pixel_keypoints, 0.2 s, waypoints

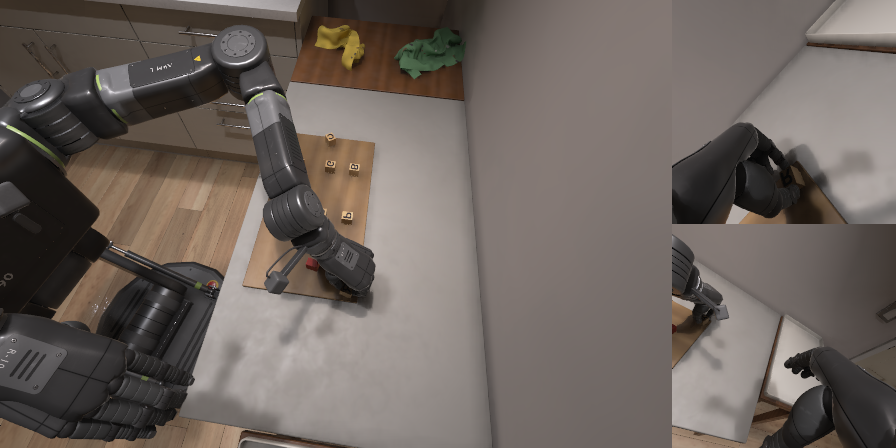R -224 159 349, -2 49 87, 95 29 -14, 96, tips 15 -12 123, 21 106 124, 4 106 125, -13 107 122, -28 104 102. L 24 127 616, -2 49 87, -92 -35 17, 10, tips 15 -28 125, 15 -62 126, 7 -44 73, -10 -40 65, -21 -39 59. Camera 638, 2 -49 -87

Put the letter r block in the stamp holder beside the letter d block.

R218690500257683500345738500 L515555475507587478516593481t502480493i504519492m500500497r500500497l501500497
